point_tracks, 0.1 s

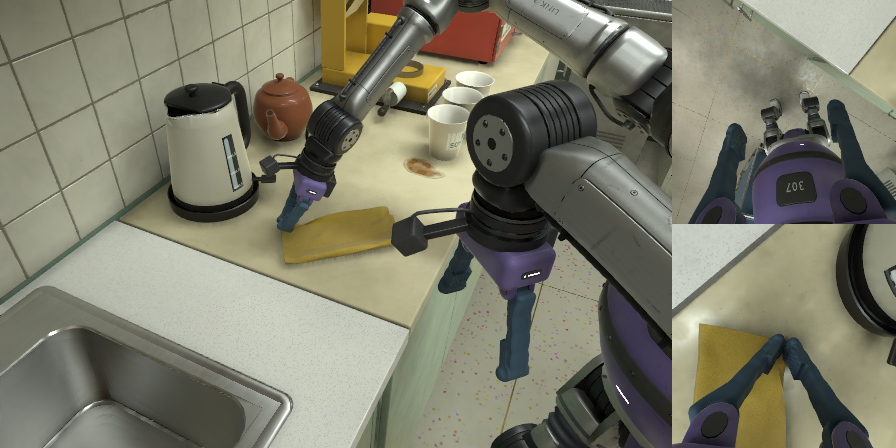R -92 -3 971, -43 74 51, -13 -62 78, 1. L 143 96 520, 0 78 62, -31 -59 74, 100. Camera 623, 0 -78 -62
0: (312.0, 169.7, 0.910)
1: (285.7, 224.8, 0.963)
2: (285.0, 217.7, 0.979)
10: (503.9, 225.8, 0.445)
11: (450.6, 279.6, 0.564)
12: (514.1, 368.8, 0.475)

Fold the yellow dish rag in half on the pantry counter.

0: (312.0, 169.8, 0.909)
1: (285.8, 226.9, 0.958)
2: (284.9, 215.8, 0.984)
